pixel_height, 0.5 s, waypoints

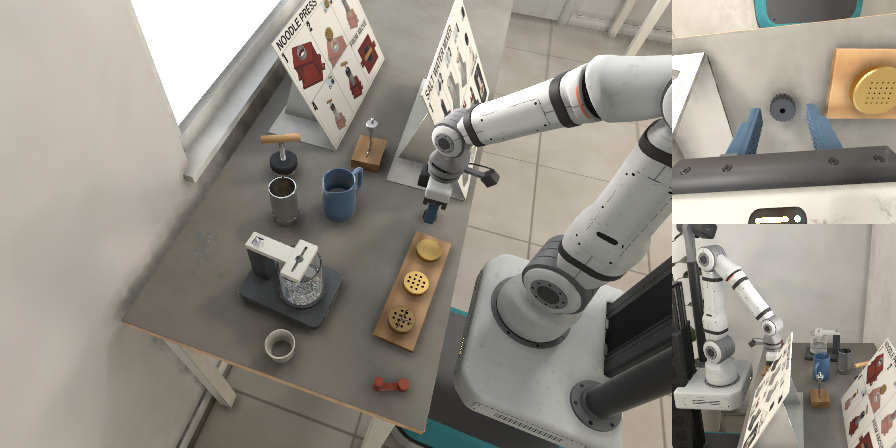R 222 756 575, 0 100 0, -33 0 -94, 48. Base. Camera 794, 1 82 58, 100 -1 0

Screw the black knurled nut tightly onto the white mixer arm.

R430213016500500500500 B500500500
